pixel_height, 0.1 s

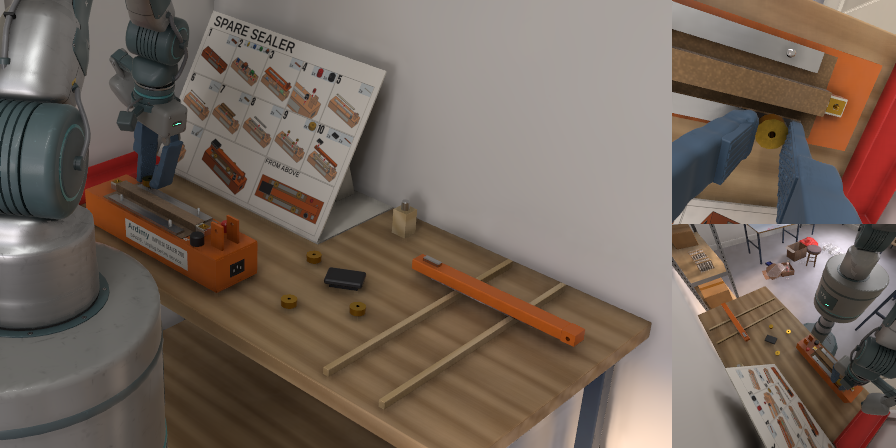R -279 805 1663, -11 99 10, -72 -15 67, 22. Base. Camera 895, 2 47 88, 100 -4 0

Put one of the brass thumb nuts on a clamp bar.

R147174089500500500492 B500500500
